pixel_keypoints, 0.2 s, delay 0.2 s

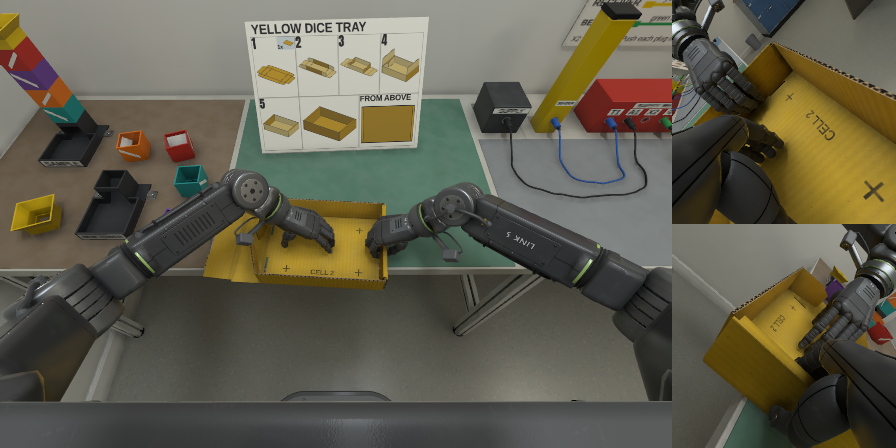R 102 63 678, -5 53 84, -100 -8 -2, 4, tips 13 35 101, 18 51 103, 3 51 104, -10 52 101, -23 54 91. L -62 49 694, 2 53 85, -99 -7 7, 81, tips 12 10 103, 18 -89 104, 4 -88 106, -11 -90 102, -24 -88 86. Base. Head 0 57. Camera 1425, 0 -54 -84

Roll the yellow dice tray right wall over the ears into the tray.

R559496498551542499543541499t503522490i499484495m501489497r500498499l500497500 L465489508447531505492537508t501500500i500499500m500504501r500500500 B500500500 E500500
